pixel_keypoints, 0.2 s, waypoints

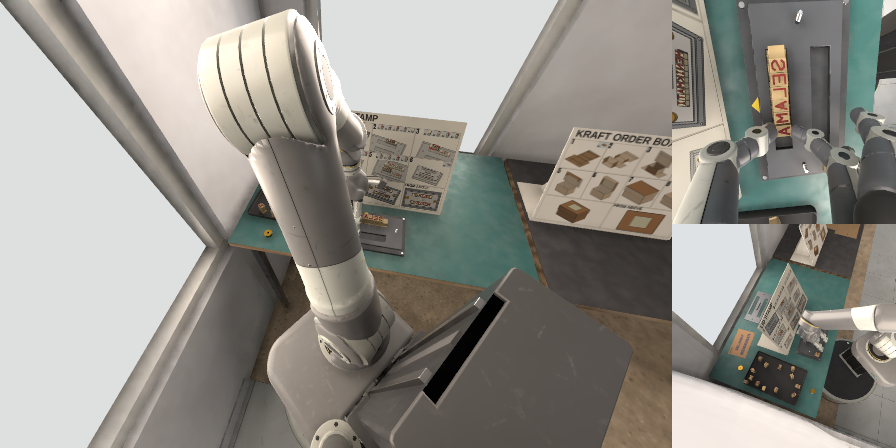R 62 -34 805, 13 67 73, -32 73 -61, 15, tips 0 -20 175, 30 95 176, 0 18 178, -30 94 176. Base. Head -42 54. Camera 678, 0 -59 -81

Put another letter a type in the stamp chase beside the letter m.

R516442499519481495517487506t500509497i500500500m500486495r500500500 B500500500
